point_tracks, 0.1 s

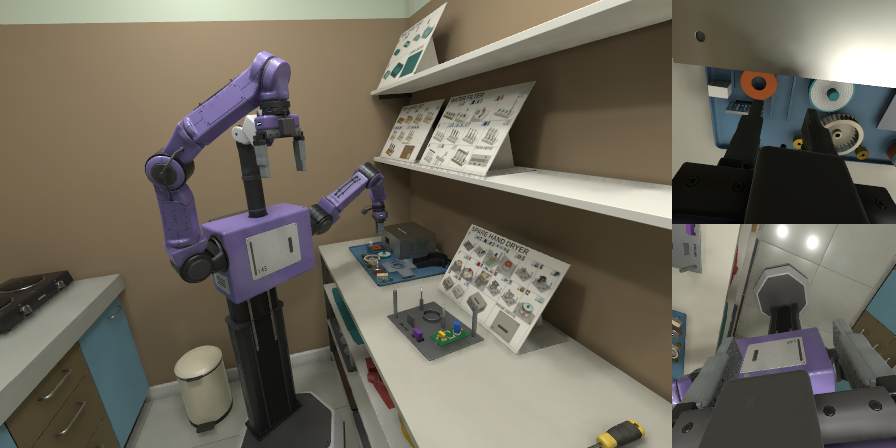R -126 -133 737, 9 95 30, -71 27 -65, 94. L 239 44 1674, 8 95 29, 19 27 -94, 40. Base. Camera 682, -8 -95 -30
0: (275.6, 116.0, 0.701)
1: (301.3, 164.8, 0.774)
2: (262.6, 172.0, 0.700)
10: (377.6, 210.0, 1.639)
11: (380.2, 232.7, 1.645)
12: (376.7, 229.5, 1.702)
base: (0.000, 0.000, 0.000)

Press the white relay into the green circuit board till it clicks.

0: (275.5, 116.0, 0.701)
1: (301.3, 164.8, 0.774)
2: (262.5, 172.1, 0.700)
10: (370.8, 210.9, 1.704)
11: (373.4, 232.7, 1.711)
12: (370.2, 229.5, 1.768)
